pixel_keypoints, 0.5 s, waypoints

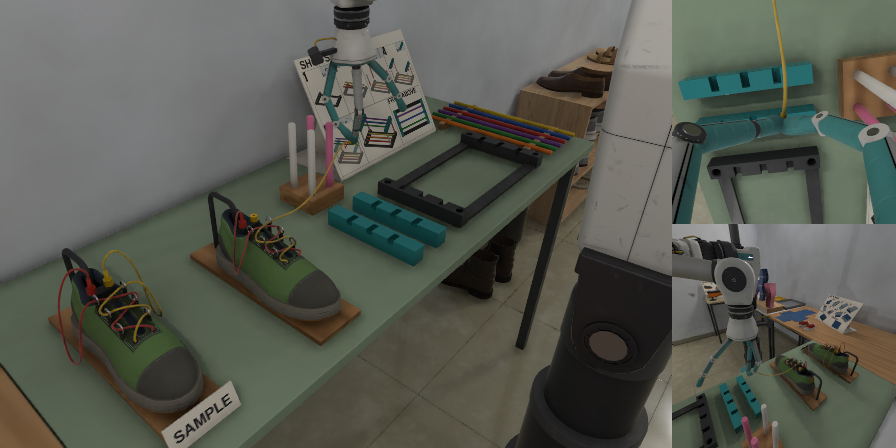R 33 -166 1011, 3 82 57, -19 -55 81, 82, tips 0 -5 200, 3 2 198, -116 67 180. Camera 1419, 1 -84 -54

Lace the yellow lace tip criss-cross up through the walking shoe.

R511259496507368476495347479t500507498i495492497m499500501
